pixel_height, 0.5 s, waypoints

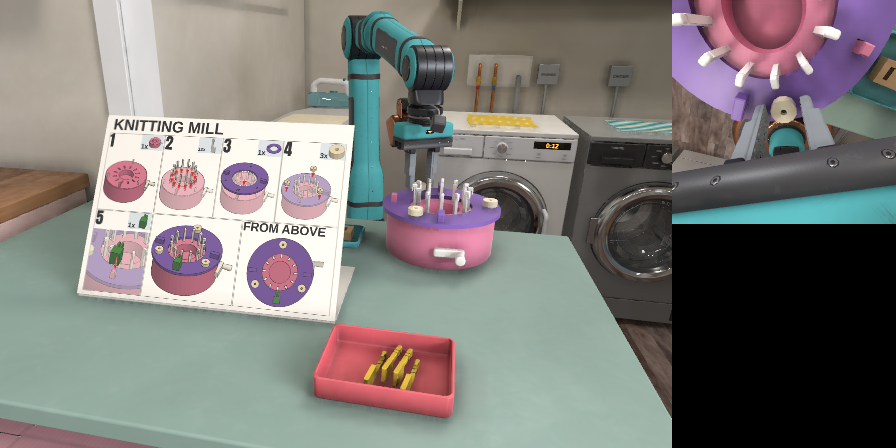R 175 285 1008, 0 100 0, -93 0 -36, 35. Camera 399, 0 35 94, 100 -1 0

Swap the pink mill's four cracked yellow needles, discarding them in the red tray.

R419179117500391500500
